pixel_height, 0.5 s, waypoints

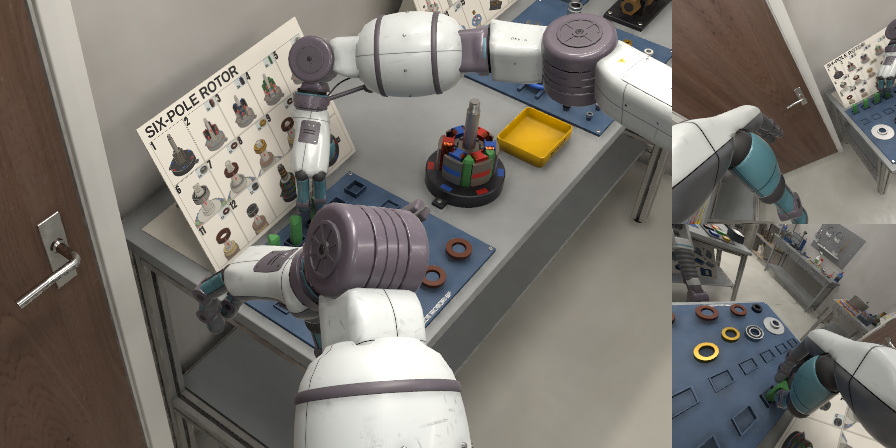R -33 1173 1209, 0 100 1, -19 0 -98, 8, tips 21 43 152, 34 73 155, 9 69 153. L -61 805 613, 0 100 0, 86 0 -51, 119, tips 21 14 152, 30 -130 154, 6 -130 154. Camera 1242, 0 72 70, 100 0 0

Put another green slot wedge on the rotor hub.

R315169137500500500492t502509498i498490497m500498499 L276336437
